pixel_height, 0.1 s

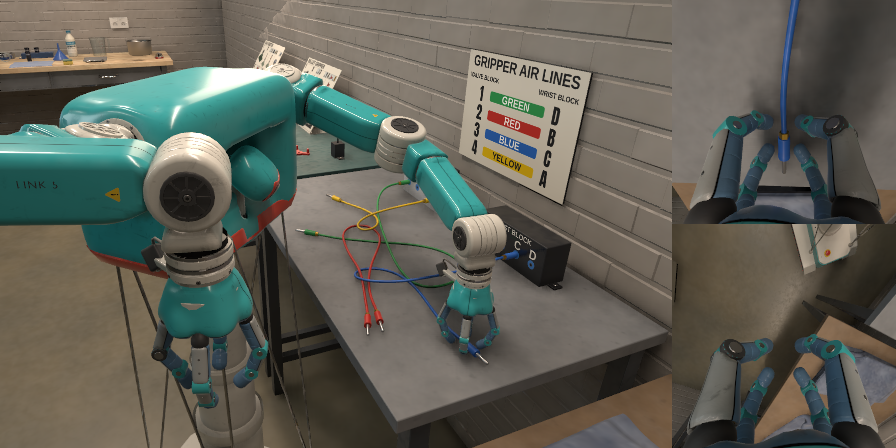R -122 365 392, -1 100 0, 100 1 4, 37, tips 0 -25 124, 25 0 123, 0 25 123, -25 0 123. L 243 599 741, 1 100 -3, 34 3 94, 36, tips 0 25 123, 25 0 123, 0 -25 123, -25 0 123. Base. Camera 614, 0 44 90, 100 0 0

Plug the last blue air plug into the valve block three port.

R214376249t500500500i500500500m500500500r500500500 L465340011500500500501t500500501i500500500m500500500r500500500 B500500500
